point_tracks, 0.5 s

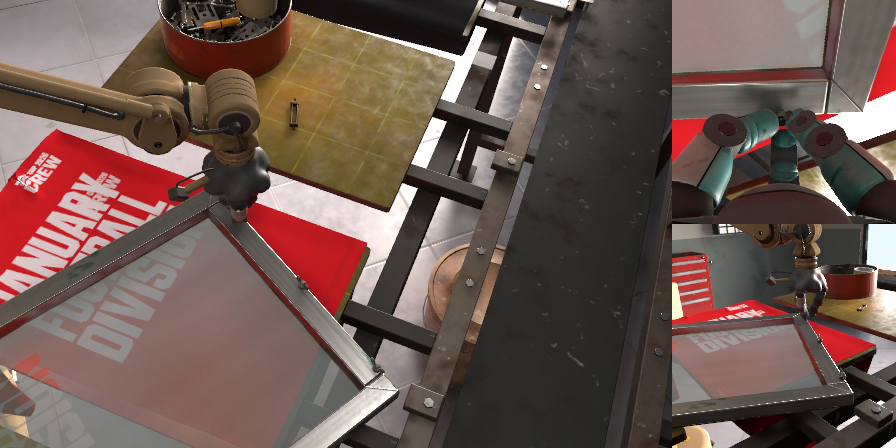R -154 -34 1177, -6 58 81, -12 -81 57, 7, tips 0 -16 118, 12 7 121, -10 6 120. Camera 1001, 6 -58 -81
0: (234.1, 151.4, 1.080)
1: (238.1, 208.3, 1.170)
2: (237.2, 194.7, 1.185)
3: (0.000, -0.016, 0.118)
4: (0.012, 0.007, 0.121)
5: (-0.010, 0.006, 0.120)

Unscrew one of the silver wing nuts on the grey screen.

0: (234.4, 152.5, 1.080)
1: (244.3, 205.0, 1.176)
2: (231.5, 200.1, 1.180)
3: (0.000, -0.015, 0.119)
4: (0.010, 0.006, 0.120)
5: (-0.009, 0.006, 0.120)
